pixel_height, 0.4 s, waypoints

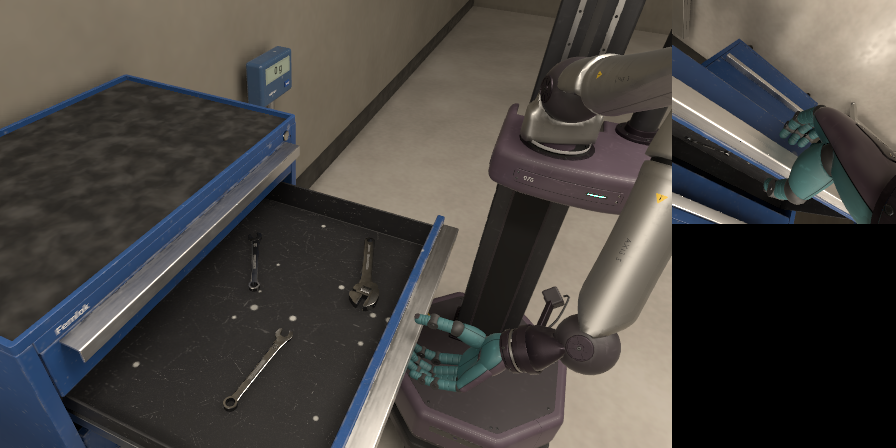R 159 594 494, -92 0 40, 0 100 0, 57, tips 15 10 124, 21 82 125, 4 81 124, -12 85 122, -29 84 110. Camera 659, 3 61 79, 100 -5 0

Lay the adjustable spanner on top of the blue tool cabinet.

R439329089483517504502t500500500i500502500m500502501r500499500l501502499
